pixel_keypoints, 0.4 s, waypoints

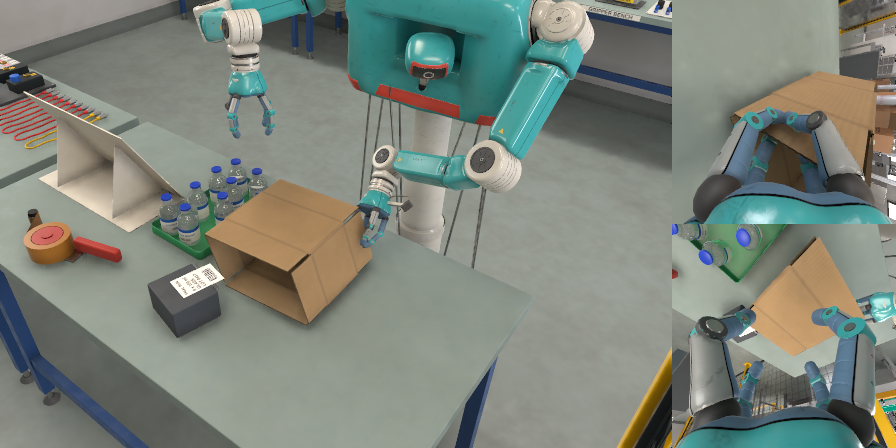R -188 -216 1306, 3 90 44, 83 22 -50, 80, tips 0 -47 123, 46 0 123, 0 46 123, -47 0 123. L 63 43 1406, -33 91 -24, 20 -18 -96, 0, tips 0 6 122, 8 0 123, 0 -8 123, -8 0 122. Base. Camera 969, 1 -79 -61

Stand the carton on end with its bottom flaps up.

R410273500397350501433359498t500499500i500500500m500500500r500500500 L541413447529488467528488463t500471473i460500456m500540457r537500460 B500500500
